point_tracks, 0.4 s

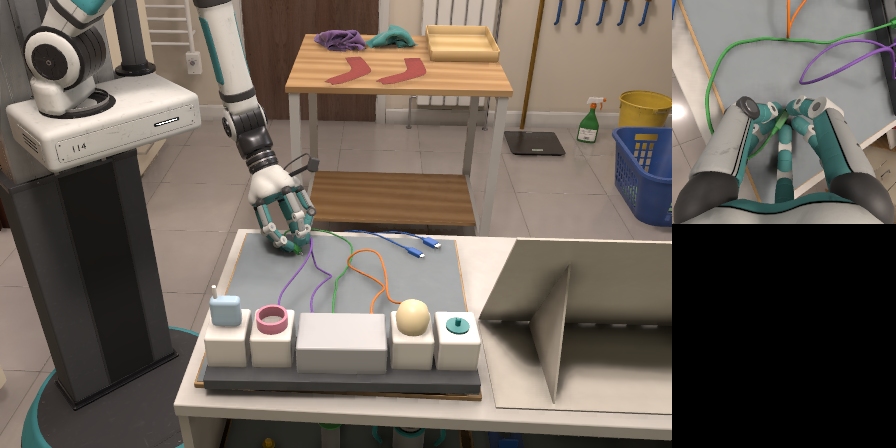R -79 32 1228, 39 92 -3, -90 37 -22, 20, tips 0 -17 147, 18 -6 147, 11 15 147, -9 16 147, -17 -7 147. Base. Camera 1560, 0 -85 -53
0: (270.1, 182.4, 1.231)
1: (303.6, 235.8, 1.232)
2: (284.7, 243.7, 1.224)
3: (0.000, -0.017, 0.147)
4: (0.018, -0.006, 0.147)
5: (0.011, 0.015, 0.147)
6: (-0.009, 0.016, 0.147)
7: (-0.017, -0.007, 0.147)
base: (0.000, 0.000, 0.000)

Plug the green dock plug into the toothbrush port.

0: (269.6, 182.8, 1.234)
1: (301.0, 237.0, 1.234)
2: (286.4, 243.0, 1.227)
3: (0.000, -0.013, 0.146)
4: (0.010, -0.003, 0.145)
5: (0.007, 0.010, 0.145)
6: (-0.007, 0.010, 0.145)
7: (-0.011, -0.004, 0.145)
